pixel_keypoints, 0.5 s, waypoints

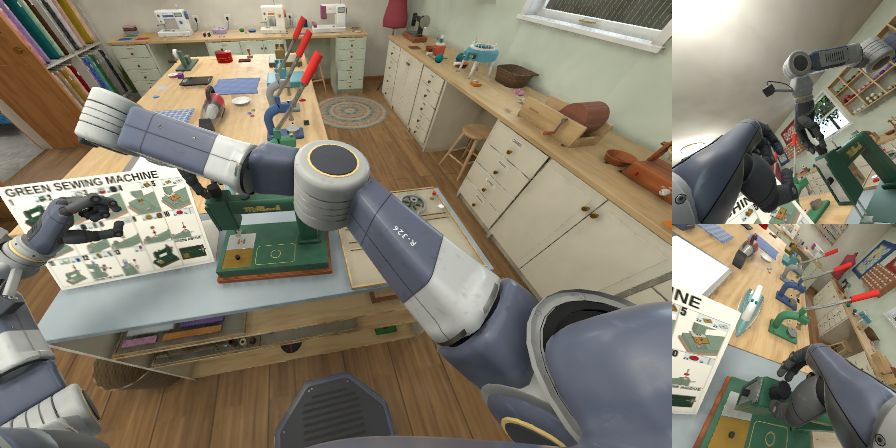R -299 -90 537, 0 64 77, 12 -76 64, 36, tips 15 21 124, 23 72 126, 6 72 126, -10 40 65, -21 39 59. L -450 -19 478, 68 -20 71, -29 81 51, 12, tips 17 -28 106, 17 -66 108, 6 -43 74, -10 -40 66, -21 -39 59. Base. Head -11 50. Camera 627, 0 -64 -76

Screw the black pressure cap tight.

R350373499375452504376434494t500499500i500500500m500501500r500500501l500500500 L198503500t500500500i500500500m500499499r500500500l500500499 B500500500
